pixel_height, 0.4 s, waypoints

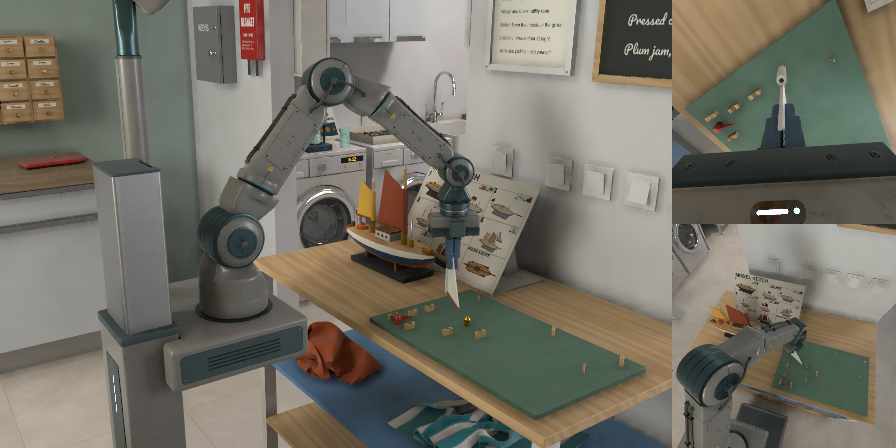R 271 544 1528, 1 100 0, 100 -1 9, 2. Camera 671, 0 28 96, 100 0 0

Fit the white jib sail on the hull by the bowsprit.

R431211216500460501498
